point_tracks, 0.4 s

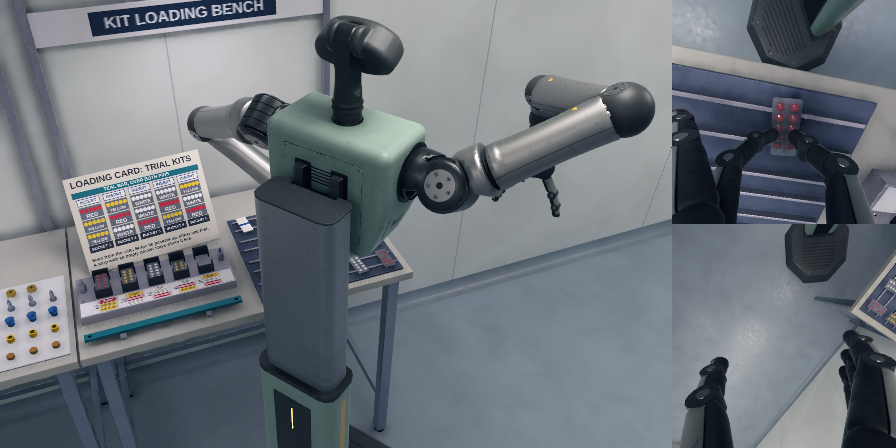R 482 -58 1606, -1 80 60, -83 -34 44, 126, tips 0 -75 145, 23 74 147, 0 74 147, -23 74 147. L -130 156 1921, 0 80 60, -88 28 -38, 10, tips 0 14 145, 23 -100 132, 0 -14 147, -23 -100 131. Base. Camera 1312, 1 -80 -60
0: (535.6, 159.2, 1.534)
1: (554.5, 209.8, 1.573)
2: (498.7, 190.9, 1.638)
3: (0.000, -0.075, 0.145)
4: (0.023, 0.074, 0.147)
5: (0.000, 0.074, 0.147)
6: (-0.023, 0.074, 0.147)
10: (290.3, 243.6, 1.849)
11: (287.4, 276.1, 1.915)
12: (296.4, 273.0, 1.927)
13: (0.000, 0.014, 0.145)
14: (0.023, -0.100, 0.132)
15: (0.000, -0.014, 0.147)
16: (-0.023, -0.100, 0.131)
base: (0.000, 0.000, 0.000)

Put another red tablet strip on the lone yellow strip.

0: (535.4, 159.0, 1.534)
1: (554.4, 209.6, 1.573)
2: (498.7, 190.8, 1.638)
10: (281.0, 232.5, 1.828)
11: (279.9, 265.4, 1.897)
12: (286.0, 263.3, 1.904)
13: (0.000, 0.000, 0.139)
14: (0.023, -0.091, 0.139)
15: (0.000, 0.008, 0.137)
16: (-0.023, -0.090, 0.139)
